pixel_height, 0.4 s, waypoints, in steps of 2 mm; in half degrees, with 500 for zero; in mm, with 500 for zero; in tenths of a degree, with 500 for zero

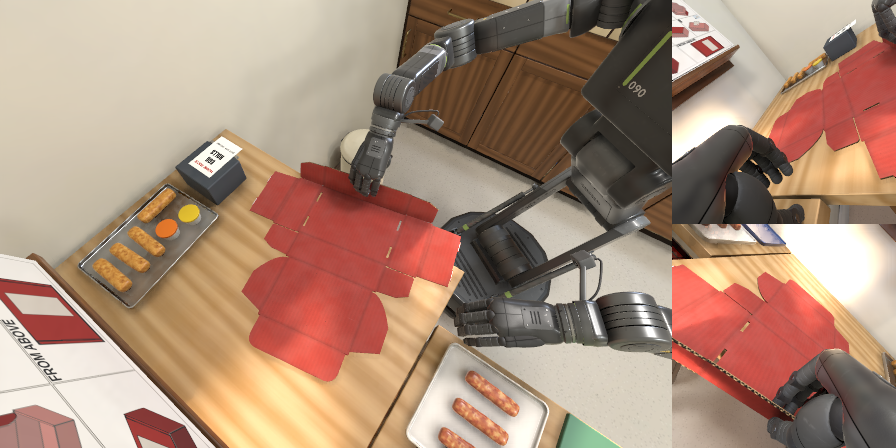R 87 629 442, -3 100 -5, -40 -6 -92, 5, tips 15 35 125, 21 55 126, 4 56 126, -12 56 122, -28 57 109. L 250 600 120, -39 92 4, 92 39 -9, 30, tips 15 -24 124, 21 -70 125, 4 -69 125, -12 -70 122, -28 -72 109. Base. Camera 1539, -1 88 48, 100 1 0

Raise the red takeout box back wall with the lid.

R373189455500500500495t501515495i500490497m500495498r500491500l500493500 L479331466501499505499t500501500i500501499m500500500r500499500l500500500 B500500500
